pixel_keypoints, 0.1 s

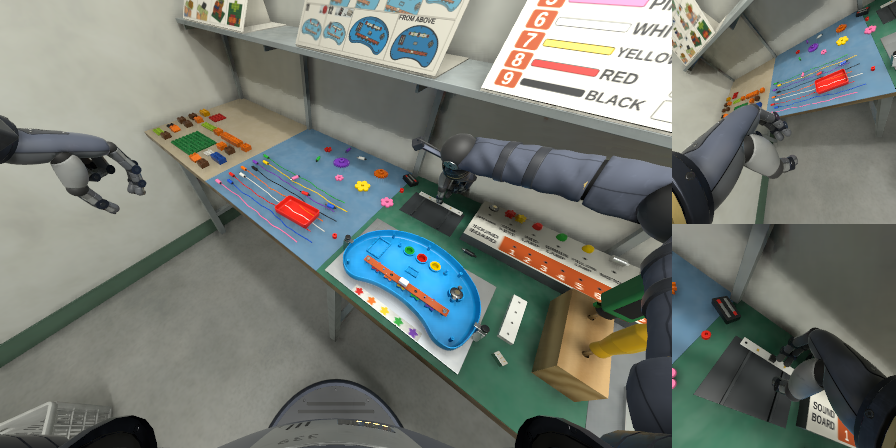R 320 -84 693, -1 68 74, 69 -53 50, 23, tips 15 28 124, 24 66 125, 6 66 125, -10 40 66, -21 39 60. L -361 -47 391, 0 66 75, -25 73 -64, 31, tips 15 -23 125, 24 -69 126, 6 -70 126, -10 -41 65, -22 -39 59. Base. Head 0 49. Camera 532, 0 -66 -75

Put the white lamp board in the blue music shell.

R620405539602461534609449538t500500500i500500500m500499500r500500500l500500500 L224354500275471504299444496t500500500m500500500r500500499l500500500 B500500500 E500499
